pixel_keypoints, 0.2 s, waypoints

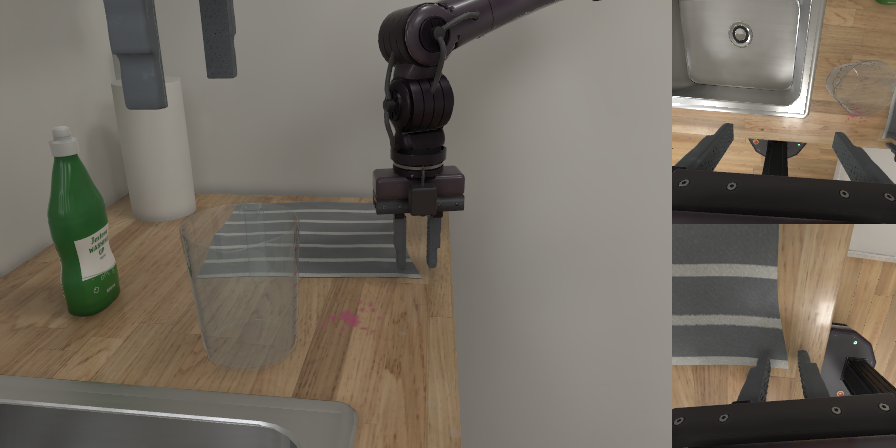R 108 45 791, 3 93 37, 100 -5 3, 30. L -92 -95 367, 3 93 37, 16 -37 92, 110. Camera 360, -3 -93 -37

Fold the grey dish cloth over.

R580427502560555502597553502 L326070500387254500305297500
